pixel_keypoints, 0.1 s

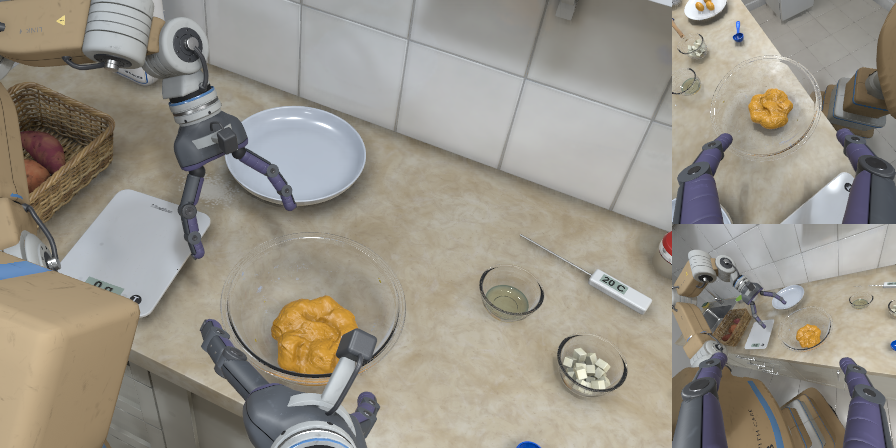R -37 122 648, -14 -22 97, 87 44 23, 126, tips 0 -74 146, 0 74 147. L -119 0 1002, 32 88 35, -81 44 -38, 121, tips 0 69 146, 0 -69 147. Camera 946, 6 -67 -74

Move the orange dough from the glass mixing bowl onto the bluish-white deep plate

R473819501378661500531766501 L414394508389553516486487514t500500501i500499500
